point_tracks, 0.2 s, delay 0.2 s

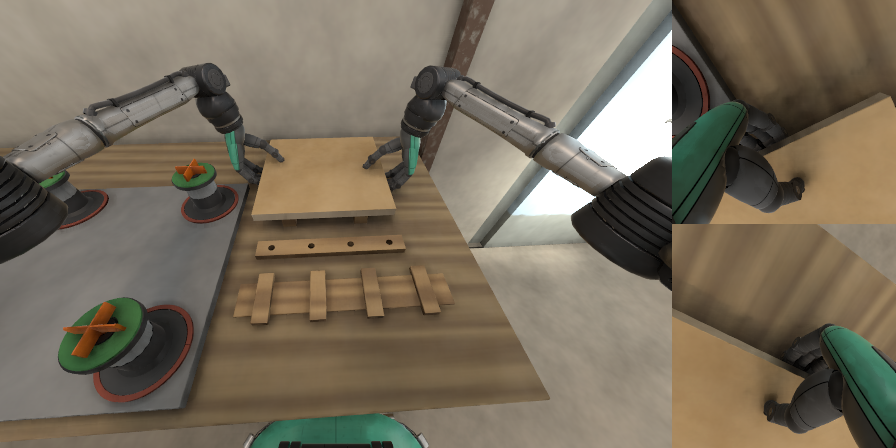R 96 -131 563, -77 36 52, 63 55 55, 31, tips 15 22 125, 21 68 125, 4 68 126, -12 69 122, -28 79 109. L -162 -150 581, 76 29 58, 62 -60 -51, 33, tips 15 -20 124, 21 -68 126, 4 -68 125, -13 -69 122, -28 -76 109. Base. Head 0 32. Camera 369, 0 -65 -76
0: (419.3, 145.1, 0.501)
1: (367.4, 163.9, 0.549)
2: (378.3, 177.7, 0.577)
3: (0.015, 0.022, 0.125)
4: (0.021, 0.068, 0.125)
5: (0.004, 0.068, 0.126)
6: (-0.012, 0.069, 0.122)
7: (-0.028, 0.079, 0.109)
10: (224.4, 142.0, 0.512)
11: (277.7, 157.7, 0.568)
12: (268.0, 172.6, 0.595)
13: (0.015, -0.020, 0.124)
14: (0.021, -0.068, 0.126)
15: (0.004, -0.068, 0.125)
16: (-0.013, -0.069, 0.122)
17: (-0.028, -0.076, 0.109)
base: (0.000, 0.000, 0.000)
head: (0.000, 0.558)

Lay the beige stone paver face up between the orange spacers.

0: (419.2, 144.8, 0.500)
1: (367.6, 164.2, 0.549)
2: (377.8, 177.1, 0.575)
3: (0.015, 0.021, 0.124)
4: (0.021, 0.068, 0.126)
5: (0.004, 0.060, 0.126)
6: (-0.012, 0.064, 0.121)
10: (224.2, 141.4, 0.511)
11: (277.3, 157.8, 0.568)
12: (268.2, 171.7, 0.593)
13: (0.015, -0.018, 0.124)
14: (0.021, -0.065, 0.126)
15: (0.004, -0.060, 0.125)
16: (-0.013, -0.061, 0.122)
17: (-0.027, -0.076, 0.109)
